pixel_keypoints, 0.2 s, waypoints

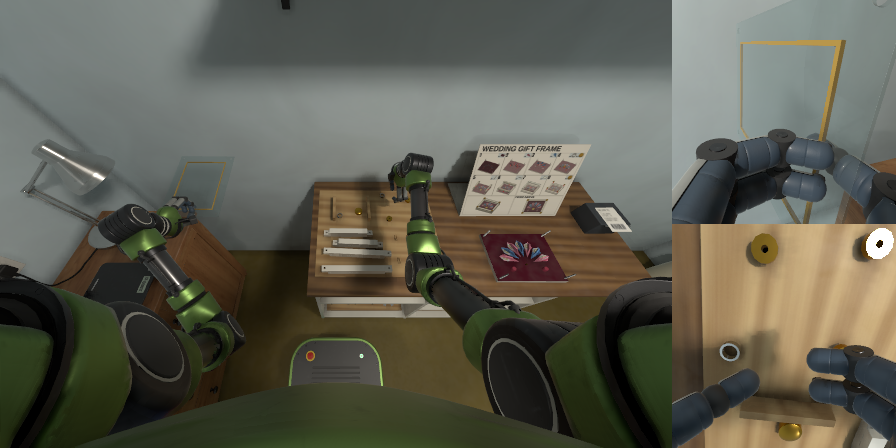R 244 -123 941, 0 54 84, 24 82 -53, 31, tips 0 -25 129, 12 23 131, -12 24 131. L -485 -73 745, 0 -59 81, 0 81 59, 0, tips 0 24 145, 12 19 116, -12 19 116. Base. Head 0 57. Camera 1625, 0 -53 -85

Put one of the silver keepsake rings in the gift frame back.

R550425574543448562547458571t500500500i500500500m500499500 L332497499355472503352460495t500476490i500505499m500505499 B500499500
